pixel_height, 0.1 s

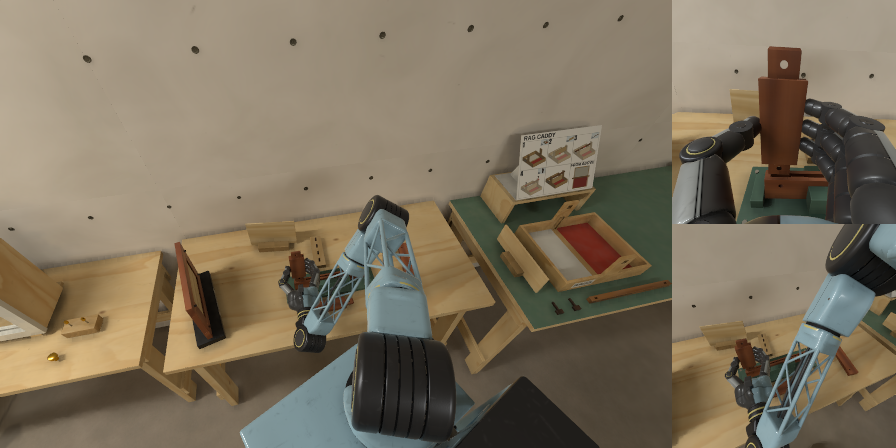R -141 1014 679, -20 -1 98, 98 1 20, 50, tips 0 -41 175, 30 32 178, 0 32 178, -30 32 178. Camera 1180, 0 74 67, 100 0 0

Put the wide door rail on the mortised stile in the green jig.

R298268167499500500485t500521494i500488497m500488497r500489497
